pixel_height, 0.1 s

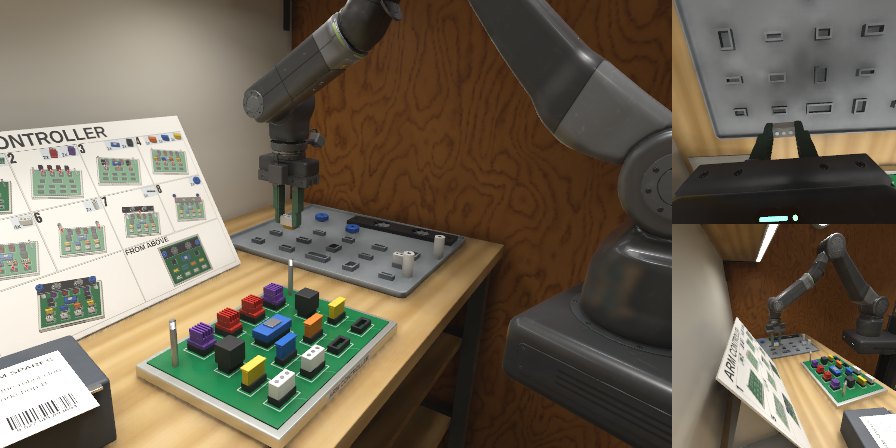R -83 298 913, 0 100 0, 87 0 -50, 29. Base. Camera 375, 1 32 95, 100 -4 0

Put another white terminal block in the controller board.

R290212097500486500490 B500500500
